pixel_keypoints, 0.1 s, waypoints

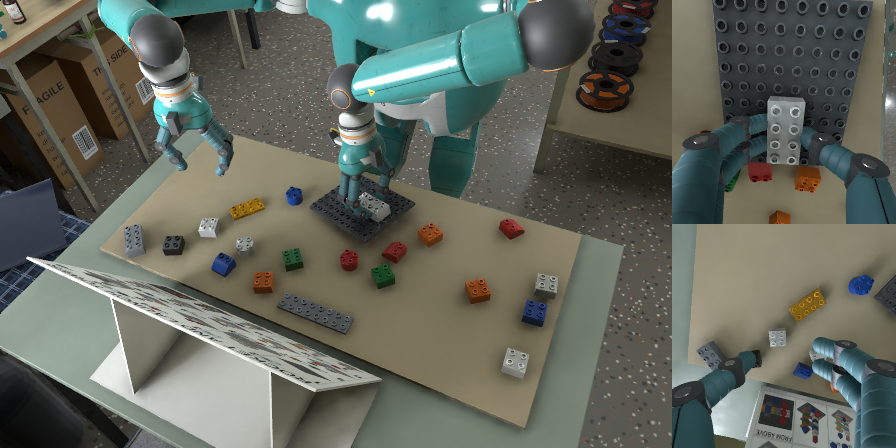R -233 -105 957, 8 66 75, 99 4 -14, 54, tips 0 -36 146, 12 35 146, -12 35 146. L 64 -39 1004, 18 73 66, 74 -54 40, 24, tips 0 21 145, 12 -20 146, -12 -20 146. Base. Camera 784, -8 -66 -75

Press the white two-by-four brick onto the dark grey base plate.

R345324500344408500386409500t500500500i500500500m500500500 L524389503537460505527475508t500489496i500510497m500509497 B500500500
